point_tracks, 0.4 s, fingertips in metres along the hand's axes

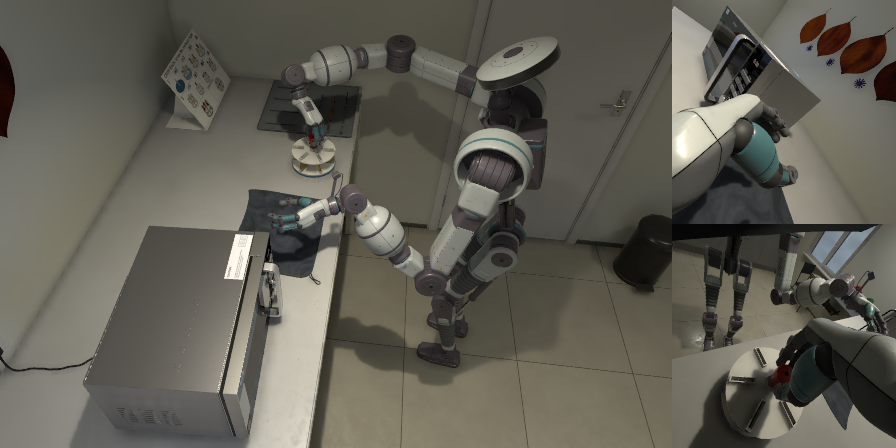R -91 -349 2093, -2 67 75, 51 65 -57, 29, tips 20 32 153, 34 81 154, 9 83 154. L -190 -43 1737, -90 -10 42, 37 -67 64, 56, tips 21 -20 153, 34 -96 154, 9 -96 154. Base. Camera 1439, 2 -68 -73
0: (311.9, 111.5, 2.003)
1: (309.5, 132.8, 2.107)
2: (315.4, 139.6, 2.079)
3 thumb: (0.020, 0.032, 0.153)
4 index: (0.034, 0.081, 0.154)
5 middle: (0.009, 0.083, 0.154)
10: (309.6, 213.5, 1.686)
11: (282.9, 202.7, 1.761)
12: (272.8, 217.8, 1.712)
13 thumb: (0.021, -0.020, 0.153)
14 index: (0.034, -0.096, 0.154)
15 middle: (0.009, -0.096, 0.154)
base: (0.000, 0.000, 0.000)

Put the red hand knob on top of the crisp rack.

0: (311.5, 112.1, 2.007)
1: (313.5, 134.5, 2.107)
2: (310.7, 139.5, 2.084)
3 thumb: (0.022, 0.045, 0.150)
4 index: (0.033, 0.076, 0.153)
5 middle: (0.008, 0.077, 0.152)
10: (309.6, 213.5, 1.686)
11: (282.8, 202.8, 1.761)
12: (272.7, 217.9, 1.712)
13 thumb: (0.022, -0.020, 0.153)
14 index: (0.034, -0.097, 0.154)
